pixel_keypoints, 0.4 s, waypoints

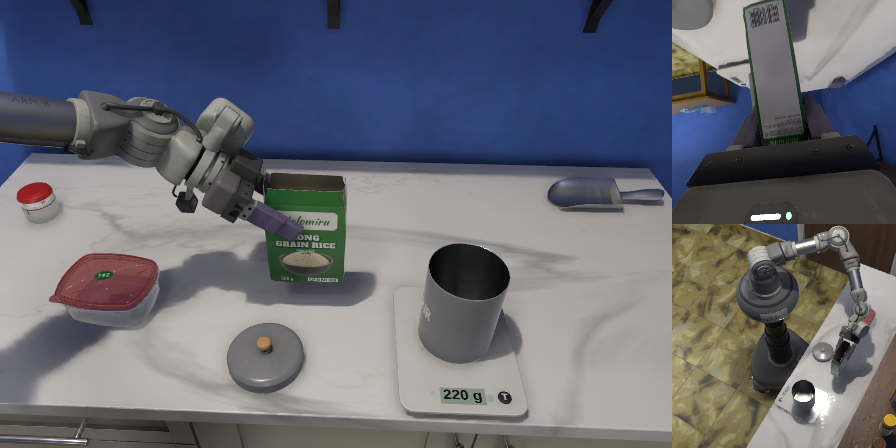R -60 -11 717, 81 47 35, 5 -64 76, 52. Camera 628, 0 -76 -65

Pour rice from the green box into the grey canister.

R431390442482509476490461469
